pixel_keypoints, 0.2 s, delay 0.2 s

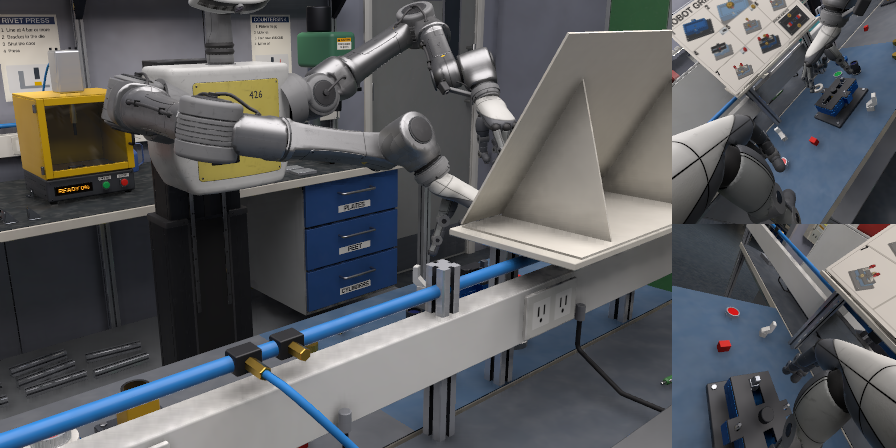R 237 45 1231, 1 96 27, 99 3 -15, 102, tips 9 -8 134, 25 112 135, 7 108 136, -11 43 71. L 345 -135 1498, 2 96 27, -31 -25 92, 12, tips 16 -31 122, 18 -71 123, 7 -47 80, -11 -43 71. Camera 501, -2 -96 -27

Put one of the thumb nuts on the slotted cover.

R619437490585532489648534492t501506500i500492500m500491499r500500499 L655327500650407498656410502t500500500i500500500m500499500r500500500
